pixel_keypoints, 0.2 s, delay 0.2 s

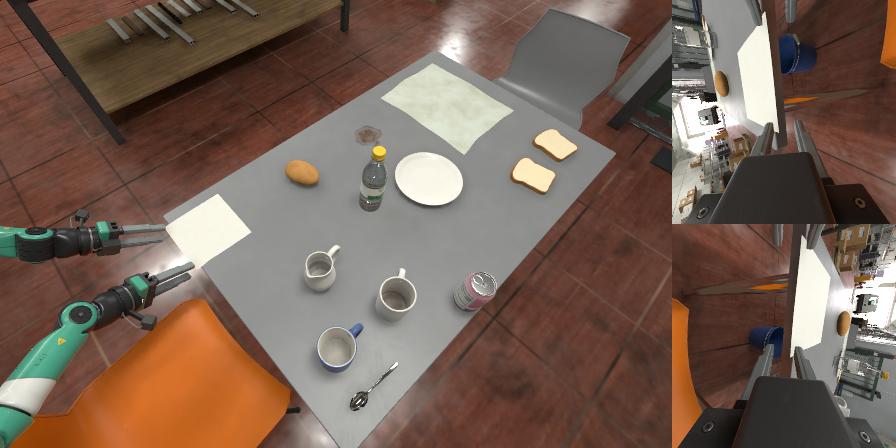R -374 120 833, 49 -27 83, 44 -75 -50, 30. L -474 26 887, 68 -8 73, -44 75 50, 30. Base. Camera 1516, 2 -51 -86

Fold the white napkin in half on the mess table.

R311597511354576509358557510 L276517509327520508330500508 B500500500
